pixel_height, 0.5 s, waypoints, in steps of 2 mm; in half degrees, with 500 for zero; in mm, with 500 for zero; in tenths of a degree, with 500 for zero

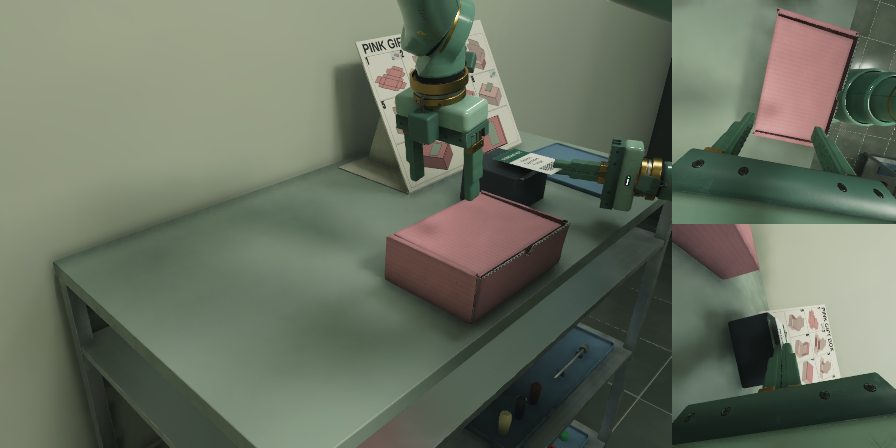R 392 379 969, -91 2 40, -1 -100 2, 0. L 147 311 744, 15 98 14, 70 0 -72, 80. Base. Camera 1290, 0 45 89, 100 -1 0

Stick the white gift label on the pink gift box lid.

R565162461500500500501 L443180489 B500500500
